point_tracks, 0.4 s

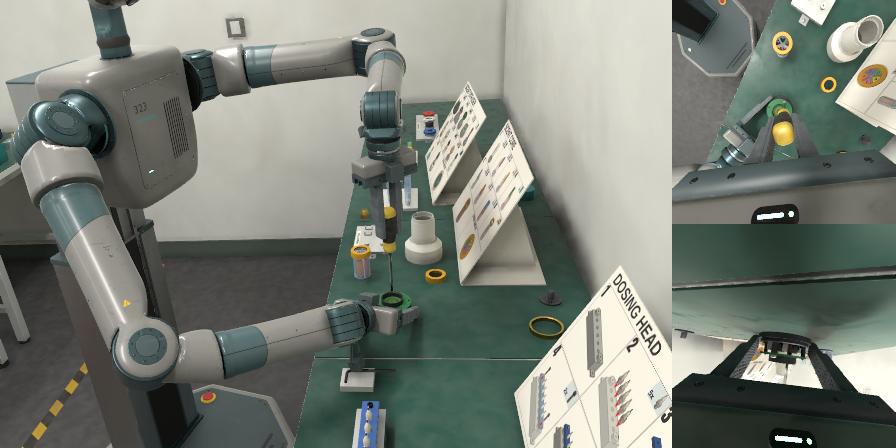R 123 184 1347, 44 1 90, -89 -12 44, 91. L 110 11 1299, 9 89 44, 85 -30 43, 29. Base. Camera 780, -9 -90 -44
0: (369.8, 314.0, 1.239)
1: (415.5, 312.0, 1.322)
2: (368.0, 302.7, 1.371)
10: (384.2, 175.6, 1.246)
11: (396.8, 225.0, 1.309)
12: (377.9, 232.0, 1.289)
base: (0.000, 0.000, 0.000)

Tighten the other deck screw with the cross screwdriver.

0: (370.1, 314.1, 1.239)
1: (413.4, 311.9, 1.325)
2: (370.1, 303.3, 1.369)
10: (384.6, 174.3, 1.246)
11: (390.0, 225.5, 1.306)
12: (385.1, 229.4, 1.292)
